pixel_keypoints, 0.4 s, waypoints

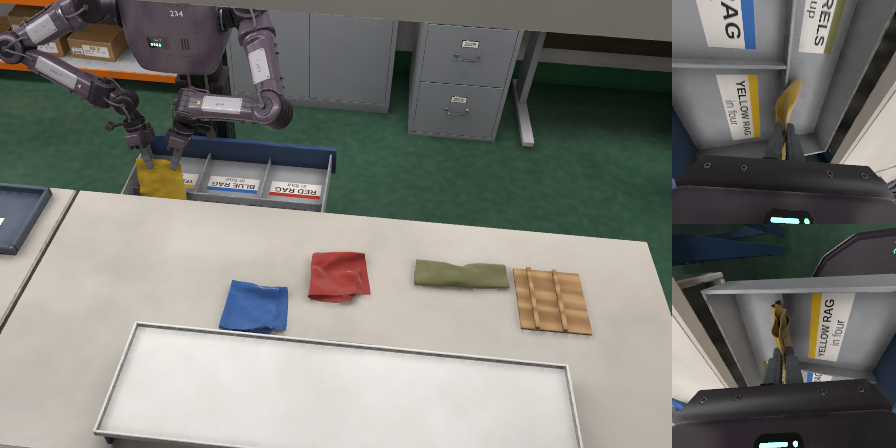R -593 -192 2014, 22 86 46, 8 -49 87, 5. L -516 -187 2011, -33 81 48, -8 49 -87, 5. Base. Camera 2130, 3 -69 -72

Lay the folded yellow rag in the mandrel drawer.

R309361535325407549325403543 L354367535348410549349405543 B500500500
